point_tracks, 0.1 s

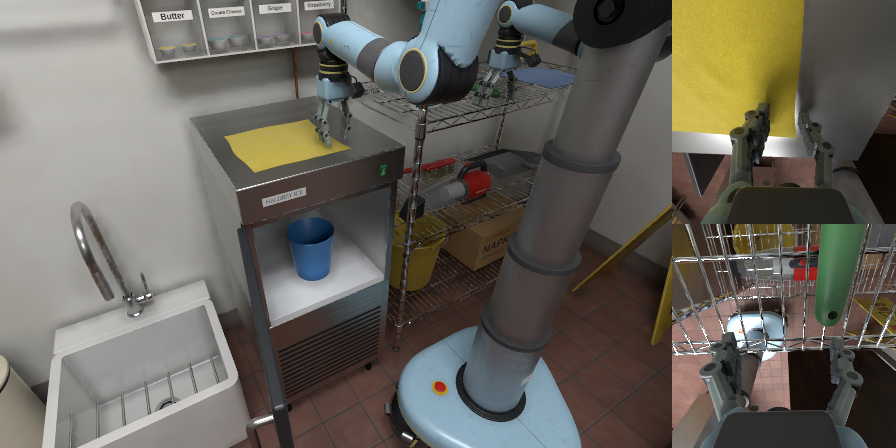R 466 -354 1083, 3 82 57, 88 -29 38, 104. L -3 -209 896, 1 83 56, 88 -28 39, 38. Camera 788, -2 -82 -58
0: (503.9, 58.0, 1.014)
1: (478.7, 105.7, 1.059)
2: (509.0, 98.5, 1.106)
10: (333.0, 85.6, 0.829)
11: (344.2, 134.7, 0.907)
12: (323.1, 139.2, 0.885)

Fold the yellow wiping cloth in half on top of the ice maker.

0: (503.8, 58.0, 1.014)
1: (478.6, 105.7, 1.059)
2: (508.9, 98.5, 1.106)
10: (332.7, 88.6, 0.832)
11: (343.7, 137.3, 0.910)
12: (322.8, 141.9, 0.887)
